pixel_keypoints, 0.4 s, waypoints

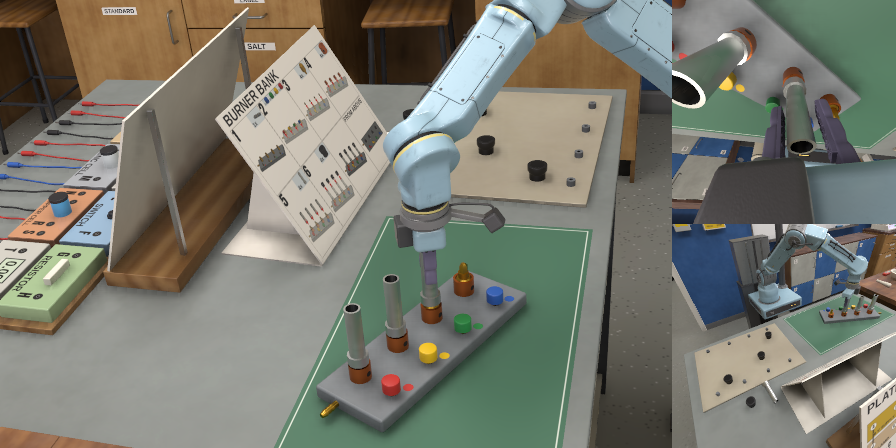R 133 70 1301, 11 85 51, -10 -51 86, 31. Base. Camera 860, -11 -85 -52

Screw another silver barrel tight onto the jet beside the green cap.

R592462500608583503586559499
